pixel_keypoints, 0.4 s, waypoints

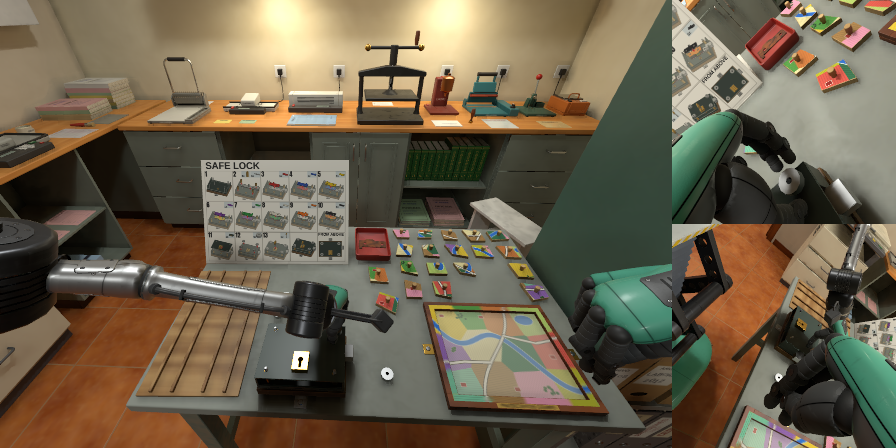R 290 157 311, 1 80 60, -100 -4 7, 0, tips 15 59 118, 24 48 125, 5 40 120, -10 42 60, -21 41 54. L 0 213 580, 1 80 59, -20 58 -79, 34, tips 15 -22 124, 24 -72 126, 6 -72 125, -10 -40 66, -21 -39 59. Base. Head 6 34. Camera 1396, -1 -80 -60

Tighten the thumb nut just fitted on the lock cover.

R837606502t501496502i498496498m501505503r500500500l500500500 L499594501507669504491637499t500500500i500500500m500500500r500500500l500500500 B500500500
